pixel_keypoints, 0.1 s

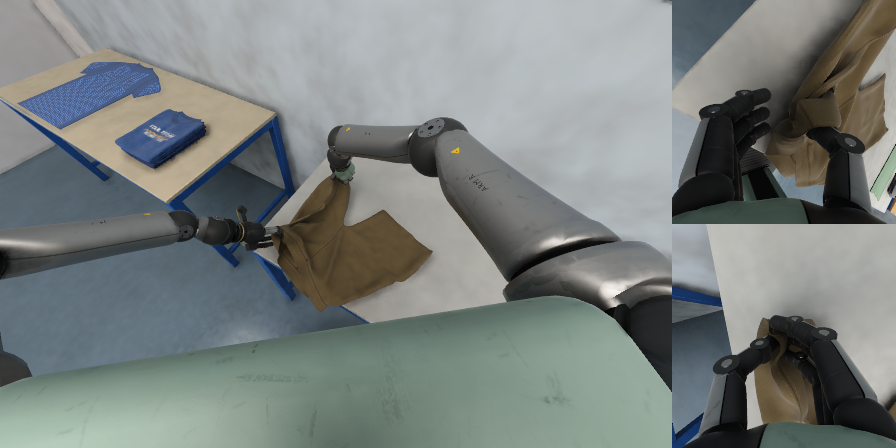R 28 -201 914, 7 3 100, 77 63 -7, 6, tips 0 -13 144, 23 -6 144, 0 10 147, -23 0 145. L -222 42 796, 42 10 90, 86 -35 -36, 32, tips 0 25 145, 23 -23 147, 0 -24 146, -23 -23 146. Base. Head -8 58. Camera 1571, 0 -53 -85

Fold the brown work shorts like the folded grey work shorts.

R504412500504423500507427501t500526485i500492495m500482492r500488494 L408517496440513495432520493t500500500i500500500m500500500r500500501 B500500500
